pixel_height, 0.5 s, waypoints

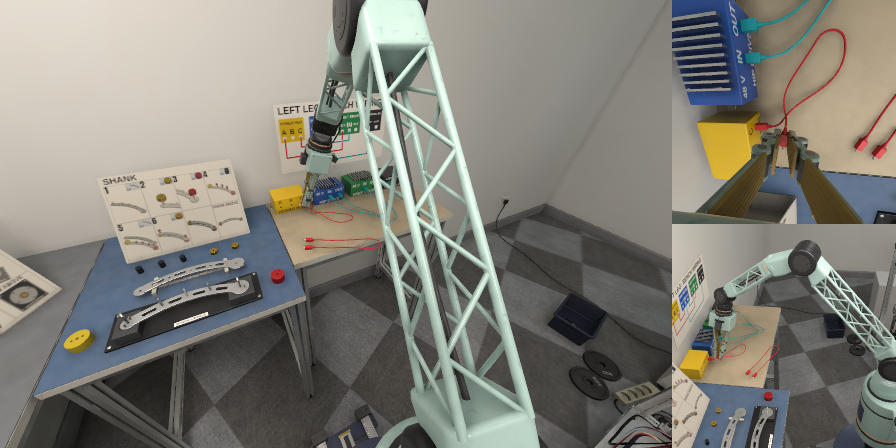R -128 526 896, -28 96 5, 25 12 -96, 13. Base. Camera 614, 0 59 81, 100 0 0

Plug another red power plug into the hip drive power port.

R315198084494568500487 B499500500
